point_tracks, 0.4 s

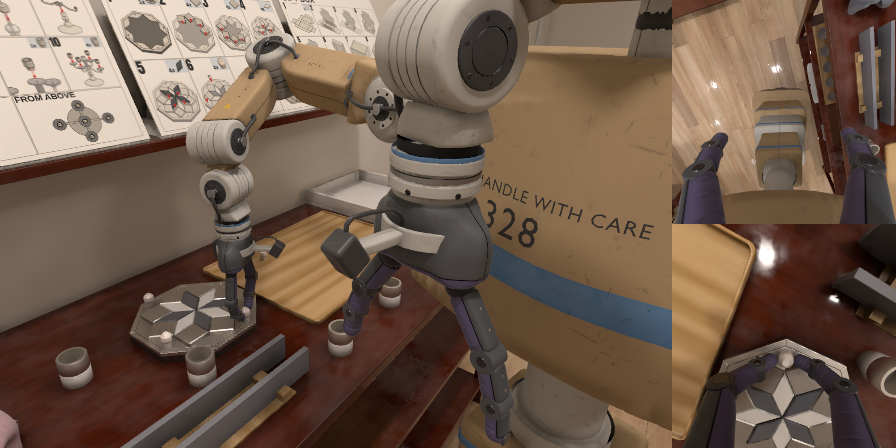R -168 154 814, 4 92 39, -21 39 -90, 18, tips 0 -16 146, 0 19 148. L 63 113 354, -1 92 40, -64 -31 70, 126, tips 0 75 146, 0 -74 147. Base. Camera 1276, 1 -92 -40
0: (235.2, 248.0, 0.767)
1: (247.4, 300.9, 0.831)
2: (239.3, 312.5, 0.797)
3: (0.000, -0.016, 0.146)
4: (0.000, 0.019, 0.148)
10: (428.1, 227.2, 0.306)
11: (352.7, 321.5, 0.405)
12: (496.0, 421.4, 0.303)
13: (0.000, 0.075, 0.146)
14: (0.000, -0.074, 0.147)
base: (0.000, 0.000, 0.000)

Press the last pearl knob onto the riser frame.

0: (235.1, 248.1, 0.766)
1: (248.7, 299.0, 0.836)
2: (237.5, 314.9, 0.790)
3: (0.000, -0.024, 0.146)
4: (0.000, 0.024, 0.146)
10: (427.8, 227.5, 0.306)
11: (352.7, 321.9, 0.405)
12: (496.0, 421.7, 0.303)
